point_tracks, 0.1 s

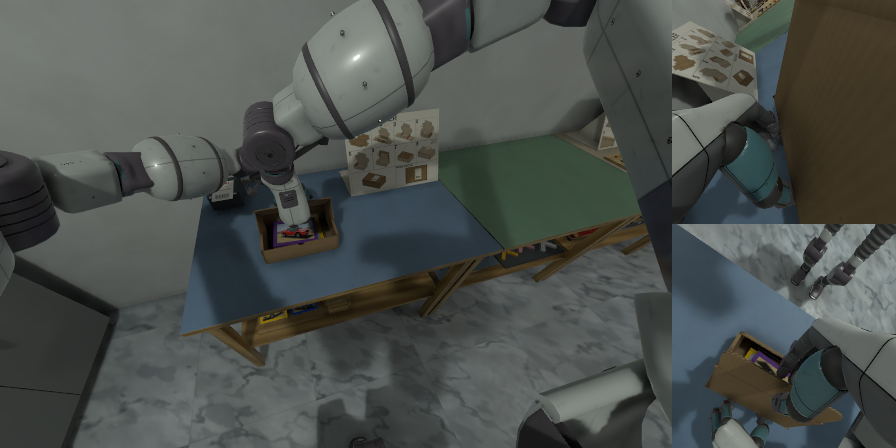R -109 -52 603, -18 -8 98, 18 98 11, 24, tips 21 36 153, 29 80 155, 6 80 154. L -156 -51 840, 0 67 74, -93 27 -24, 60, tips 21 -17 153, 29 -98 154, 6 -98 154. Base. Head -13 48. Camera 646, 0 -66 -75
0: (294.8, 203.5, 0.485)
1: (292.9, 195.8, 0.601)
2: (296.2, 211.9, 0.605)
3: (0.021, 0.036, 0.153)
4: (0.029, 0.080, 0.155)
5: (0.006, 0.080, 0.154)
10: (288.6, 183.9, 0.750)
11: (282.9, 212.2, 0.830)
12: (303.8, 206.8, 0.849)
13: (0.021, -0.017, 0.153)
14: (0.029, -0.098, 0.154)
15: (0.006, -0.098, 0.154)
base: (0.000, 0.000, 0.000)
head: (-0.229, 0.846)

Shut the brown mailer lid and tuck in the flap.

0: (294.7, 203.5, 0.485)
1: (293.1, 197.2, 0.601)
2: (295.9, 210.4, 0.605)
3: (0.021, 0.040, 0.153)
4: (0.030, 0.074, 0.155)
5: (0.006, 0.076, 0.154)
10: (288.7, 183.9, 0.750)
11: (283.1, 212.2, 0.830)
12: (303.7, 206.8, 0.849)
13: (0.022, -0.018, 0.153)
15: (0.006, -0.098, 0.155)
head: (-0.228, 0.845)
